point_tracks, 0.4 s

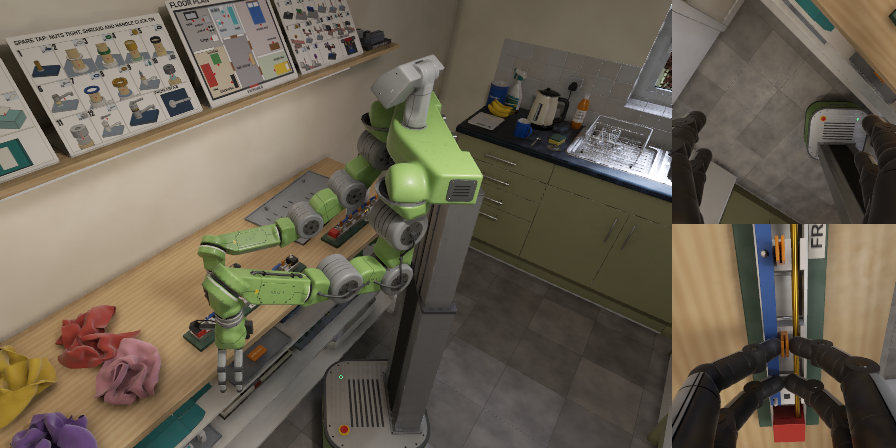R -384 276 1492, -5 80 59, 78 40 -48, 3, tips 18 -8 145, 18 12 146, -18 7 146, -18 -8 145. L -243 328 1077, -5 80 60, -4 -60 80, 126, tips 18 74 147, 18 -74 147, -18 -74 147, -18 74 147. Base. Camera 2068, 5 -80 -60
0: (216.8, 279.2, 1.421)
1: (218.4, 303.5, 1.498)
2: (223.0, 306.9, 1.487)
3: (0.018, -0.008, 0.145)
4: (0.018, 0.012, 0.146)
5: (-0.018, 0.007, 0.146)
6: (-0.018, -0.008, 0.145)
10: (230.0, 326.0, 1.005)
11: (238.6, 334.3, 1.135)
12: (230.2, 385.5, 1.019)
13: (0.018, 0.074, 0.147)
14: (0.018, -0.074, 0.147)
15: (-0.018, -0.074, 0.147)
16: (-0.018, 0.074, 0.147)
base: (0.000, 0.000, 0.000)

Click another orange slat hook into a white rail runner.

0: (217.1, 279.6, 1.422)
1: (216.7, 302.4, 1.504)
2: (225.4, 308.9, 1.482)
3: (0.018, -0.024, 0.147)
4: (0.018, 0.018, 0.146)
5: (-0.018, 0.017, 0.147)
6: (-0.018, -0.016, 0.146)
10: (230.1, 326.0, 1.005)
11: (238.6, 334.4, 1.135)
12: (230.2, 385.5, 1.019)
